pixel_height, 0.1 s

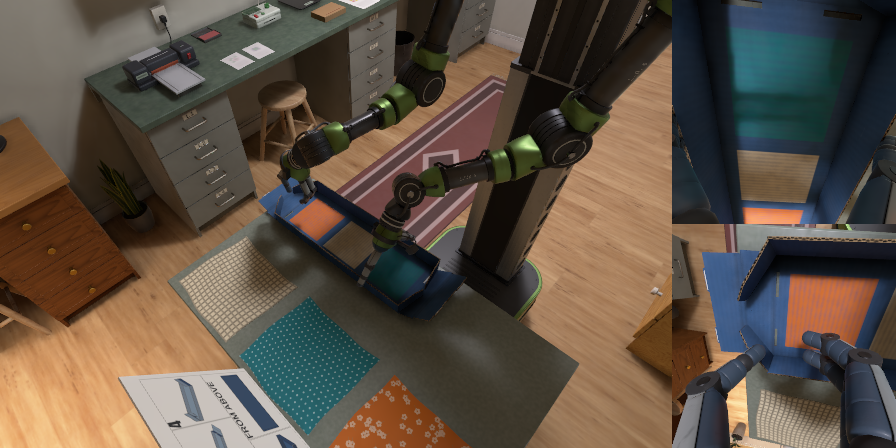R -174 855 842, -10 99 8, 81 13 -57, 40, tips 0 -29 145, 12 28 146, -12 28 147. L 75 917 626, -1 100 0, -69 -1 -72, 126, tips 0 104 126, 12 -104 127, -12 -104 127. Base. Camera 950, -5 77 64, 100 7 0

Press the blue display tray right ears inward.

R293190093494524499501t500500500i500500500m500500500 L385262027499499500500t500495505i500504504m500505504 B500500500
